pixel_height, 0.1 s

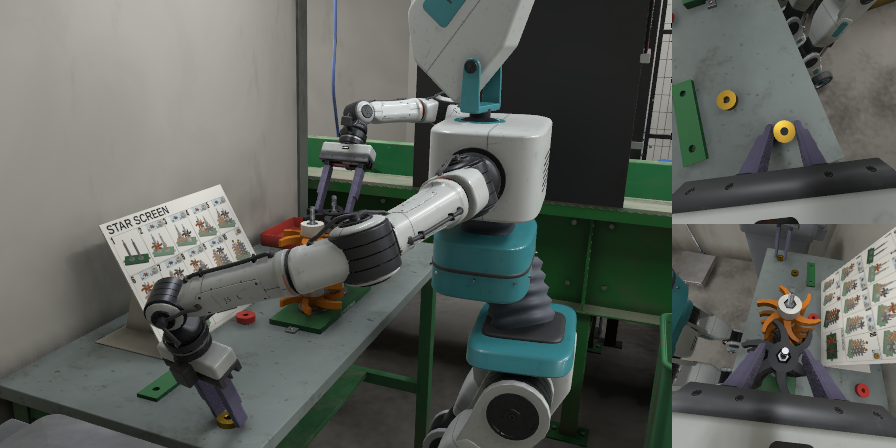R -3 400 1536, -24 82 -52, -91 0 41, 68. L -177 611 981, 25 91 34, 81 0 -58, 39. Base. Camera 630, 0 27 96, 100 -1 0

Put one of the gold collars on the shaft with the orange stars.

R333205237501501500500 L228407027500500500462 B500500500
